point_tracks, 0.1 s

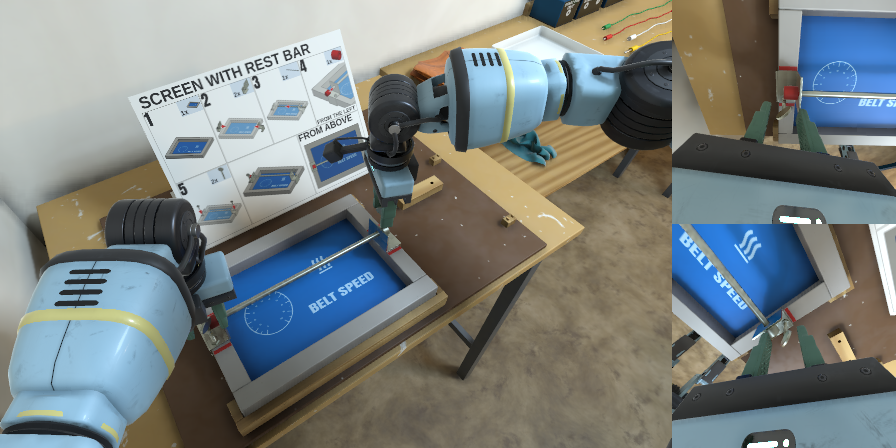R 82 -22 729, 2 64 77, -20 -75 63, 37. L -185 142 595, 2 64 76, 93 -29 22, 37. Base. Camera 1532, -2 -64 -77
0: (387.6, 157.4, 0.636)
1: (386.6, 222.3, 0.711)
2: (377.8, 198.4, 0.746)
10: (178.8, 277.1, 0.503)
11: (224.3, 316.5, 0.601)
12: (184.2, 330.2, 0.589)
base: (0.000, 0.000, 0.000)

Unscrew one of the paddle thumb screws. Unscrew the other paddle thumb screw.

0: (387.7, 157.4, 0.636)
1: (378.9, 222.2, 0.711)
2: (385.1, 198.5, 0.746)
10: (178.8, 276.5, 0.504)
11: (223.7, 324.3, 0.593)
12: (184.7, 321.2, 0.597)
